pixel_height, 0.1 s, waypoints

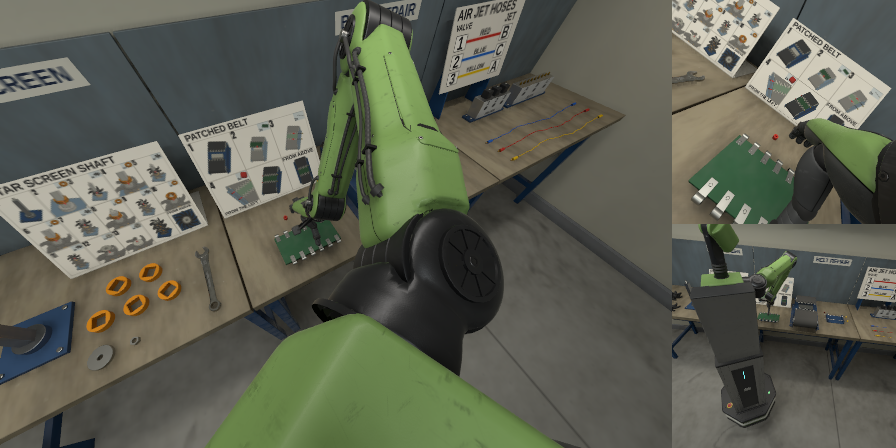R -95 586 383, -2 100 -4, -56 2 83, 96, tips 15 -27 114, 21 121 115, 4 122 115, -13 122 112. Base. Head -56 56. Camera 686, 0 83 56, 100 0 0

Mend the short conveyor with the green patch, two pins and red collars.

R305230078501499501500t500499500i500500500m500499500r500500500 B500500499 E502500
